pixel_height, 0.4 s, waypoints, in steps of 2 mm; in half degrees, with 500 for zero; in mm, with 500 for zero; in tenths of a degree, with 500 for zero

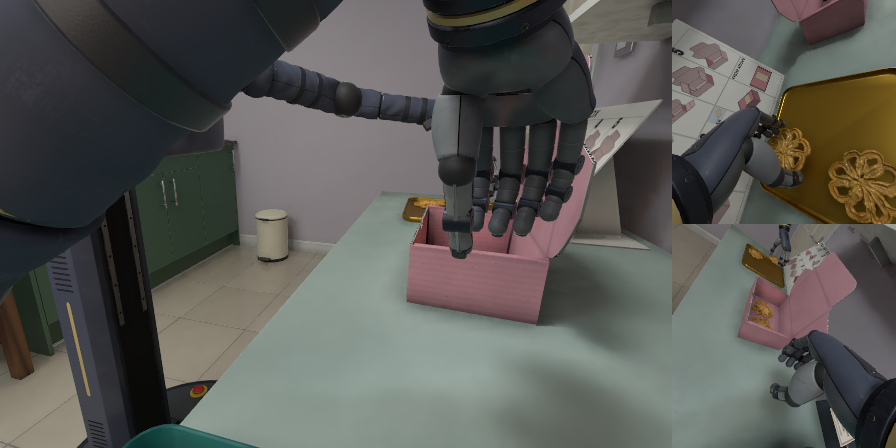R 103 68 238, 5 100 7, 63 -9 77, 36, tips 15 21 124, 22 72 126, 4 72 125, -12 73 122, -28 75 109. L 360 154 885, 1 100 0, -38 0 93, 74, tips 15 -3 125, 21 -96 127, 4 -90 125, -13 -92 122, -28 -93 108. Base. Camera 1011, 0 27 96, 100 -1 0

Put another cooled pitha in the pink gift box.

R474225471500500500501t500500500i500500500m500500500r500499500l500500500 L465182446499469500485t500496501i500495498m500503500r500502500l500500500 B500500500
